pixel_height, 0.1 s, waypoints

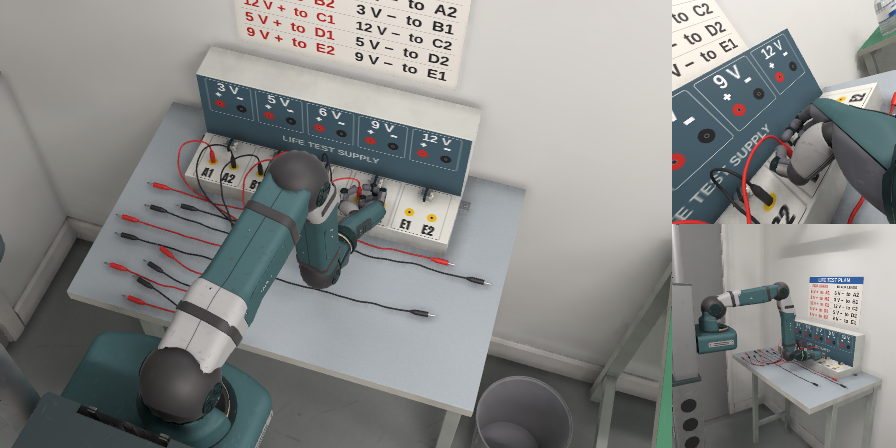R 52 1437 1051, -16 23 96, 99 0 16, 1, tips 18 34 107, 19 58 108, 7 44 69. Base. Camera 1517, 0 83 55, 100 0 0

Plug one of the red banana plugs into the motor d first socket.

R358185078501500500499t500500499i500495500m500500506 B500500500
